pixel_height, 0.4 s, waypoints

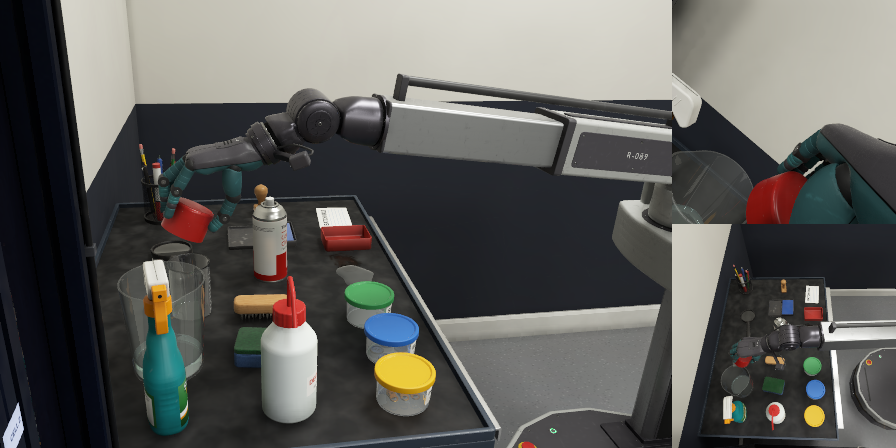R -201 345 847, -39 91 -10, -89 -40 -22, 55, tips 16 12 122, 21 79 123, 4 84 123, -12 82 120, -27 80 107. Camera 565, 1 38 92, 100 -3 0

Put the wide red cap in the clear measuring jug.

R171225220499493508485t498514498i500496500m501492499r501496500l500500500
